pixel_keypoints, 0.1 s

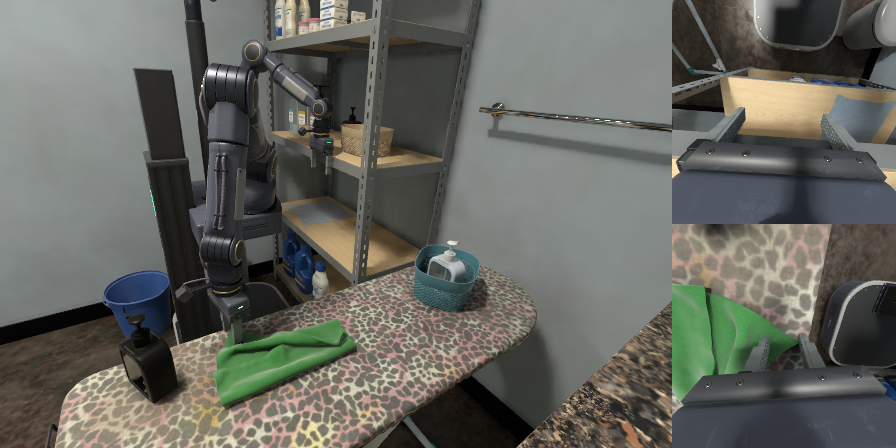R -244 253 740, -5 91 41, -66 -34 67, 43. L -61 -225 1255, -5 91 41, -53 -37 77, 110. Camera 1197, 4 -91 -41

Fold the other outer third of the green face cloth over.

R391598501401669506392651496 L485369500476409500492420500
